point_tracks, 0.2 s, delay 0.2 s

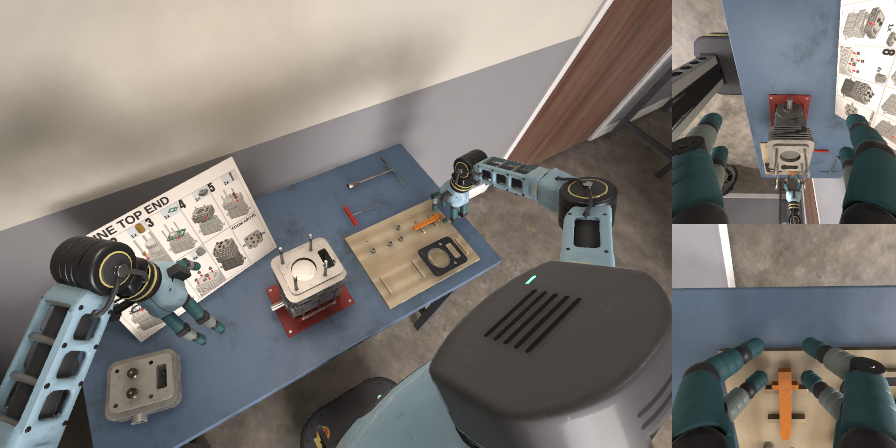R 346 -39 1117, -5 53 84, 48 75 -45, 34, tips 18 -26 130, 19 25 131, -19 25 130, -19 -25 130. L -249 138 630, 22 40 89, -49 -75 45, 112, tips 19 67 131, 19 -66 131, -19 -66 131, -19 66 131. Base. Camera 923, 6 -54 -84
0: (456.9, 187.4, 1.016)
1: (438.6, 204.5, 1.129)
2: (449.3, 217.2, 1.105)
3: (0.018, -0.026, 0.130)
4: (0.019, 0.025, 0.131)
5: (-0.019, 0.025, 0.130)
6: (-0.019, -0.025, 0.130)
10: (150.3, 283.7, 0.523)
11: (185.3, 270.2, 0.660)
12: (208.2, 332.5, 0.601)
13: (0.019, 0.067, 0.131)
14: (0.019, -0.066, 0.131)
15: (-0.019, -0.066, 0.131)
16: (-0.019, 0.066, 0.131)
base: (0.000, 0.000, 0.000)

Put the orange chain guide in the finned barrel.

0: (456.3, 188.5, 1.020)
1: (439.3, 206.8, 1.130)
2: (447.5, 216.5, 1.112)
3: (0.018, -0.019, 0.129)
4: (0.019, 0.015, 0.129)
5: (-0.019, 0.015, 0.129)
6: (-0.019, -0.015, 0.129)
10: (150.4, 283.7, 0.523)
11: (185.4, 270.3, 0.660)
12: (208.3, 332.4, 0.601)
